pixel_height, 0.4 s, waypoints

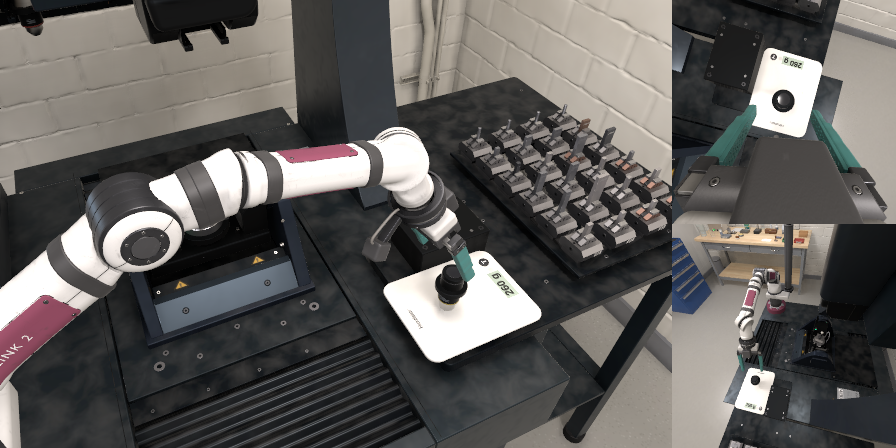R 159 582 553, 37 89 26, 58 0 -81, 80. Camera 749, 0 69 73, 100 0 0

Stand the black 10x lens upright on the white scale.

R435240205500500501500
